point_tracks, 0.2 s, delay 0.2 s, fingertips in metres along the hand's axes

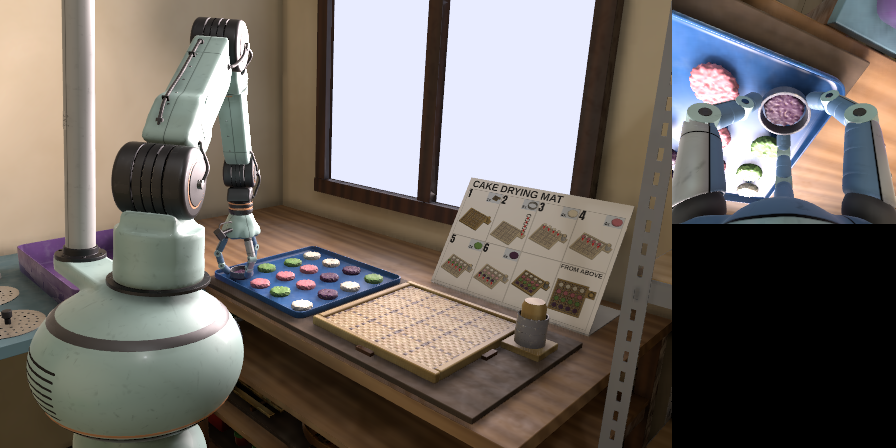R -242 115 1490, -2 96 26, -56 -23 80, 54, tips 0 -35 146, 31 18 146, -30 17 146. Base. Camera 1349, 2 -96 -26
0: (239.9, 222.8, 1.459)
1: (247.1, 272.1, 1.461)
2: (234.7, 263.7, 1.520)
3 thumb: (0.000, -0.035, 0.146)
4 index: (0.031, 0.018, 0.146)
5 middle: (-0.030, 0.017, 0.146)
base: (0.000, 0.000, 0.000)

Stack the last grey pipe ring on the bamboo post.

0: (239.7, 209.8, 1.450)
1: (245.6, 258.6, 1.458)
2: (235.6, 252.2, 1.505)
3 thumb: (0.000, -0.027, 0.144)
4 index: (0.020, 0.011, 0.143)
5 middle: (-0.019, 0.011, 0.143)
